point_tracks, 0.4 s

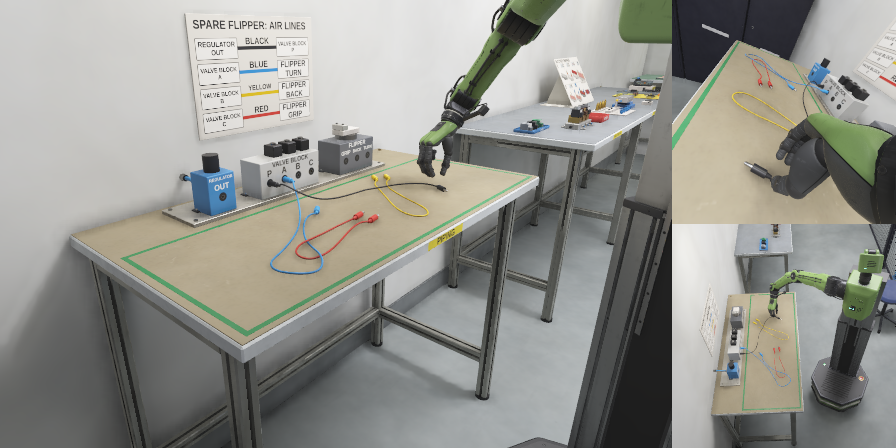R 278 -145 1298, 5 97 22, -93 13 -35, 23, tips 15 28 124, 24 65 125, 6 66 125, -10 40 66. Base. Camera 1245, -1 -93 -37
0: (435.6, 126.3, 1.271)
1: (442.3, 169.8, 1.306)
2: (429.0, 171.2, 1.291)
3: (0.015, 0.028, 0.124)
4: (0.024, 0.065, 0.125)
5: (0.006, 0.066, 0.125)
6: (-0.010, 0.040, 0.066)
base: (0.000, 0.000, 0.000)

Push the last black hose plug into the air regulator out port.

0: (436.8, 128.3, 1.269)
1: (443.5, 171.8, 1.304)
2: (430.2, 173.3, 1.289)
5: (0.007, 0.066, 0.125)
